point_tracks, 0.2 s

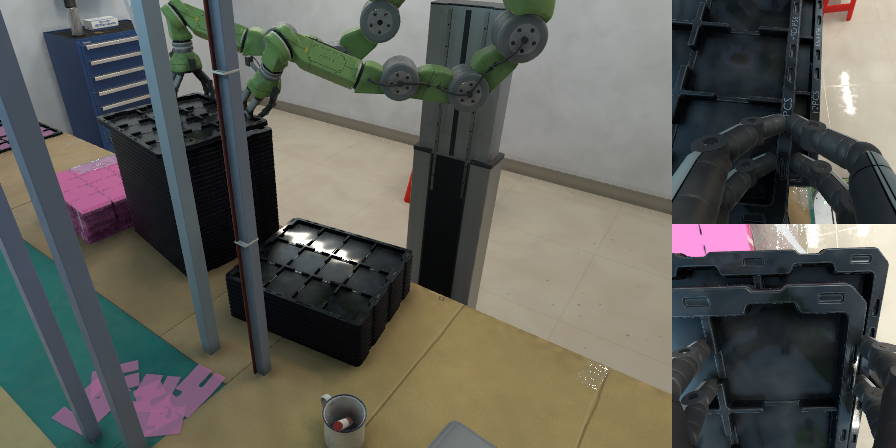R -457 -393 1560, 1 85 53, 73 -37 58, 115, tips 18 -66 148, 18 65 148, -18 65 147, -18 -65 148. L -239 -325 1425, -42 50 76, 67 -39 63, 0, tips 18 8 146, 18 -6 146, -18 -13 146, -18 13 147. Camera 909, -1 -85 -53
0: (184.2, 60.0, 1.497)
1: (171.1, 103.7, 1.521)
2: (209.3, 94.2, 1.599)
3: (0.018, -0.066, 0.148)
4: (0.018, 0.065, 0.148)
5: (-0.018, 0.065, 0.147)
6: (-0.018, -0.065, 0.148)
10: (265.1, 80.9, 1.334)
11: (255.0, 109.7, 1.432)
12: (249.6, 111.4, 1.419)
13: (0.018, 0.008, 0.146)
14: (0.018, -0.006, 0.146)
15: (-0.018, -0.013, 0.146)
16: (-0.018, 0.013, 0.147)

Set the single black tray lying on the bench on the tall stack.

0: (188.1, 60.6, 1.526)
1: (177.3, 102.8, 1.554)
2: (210.5, 94.8, 1.624)
3: (0.018, -0.030, 0.149)
4: (0.018, 0.011, 0.145)
5: (-0.018, 0.010, 0.145)
6: (-0.018, -0.011, 0.145)
10: (267.3, 81.1, 1.363)
11: (257.2, 109.3, 1.460)
12: (252.0, 111.0, 1.448)
13: (0.018, 0.006, 0.145)
14: (0.018, -0.002, 0.144)
15: (-0.018, -0.007, 0.144)
16: (-0.018, 0.007, 0.145)
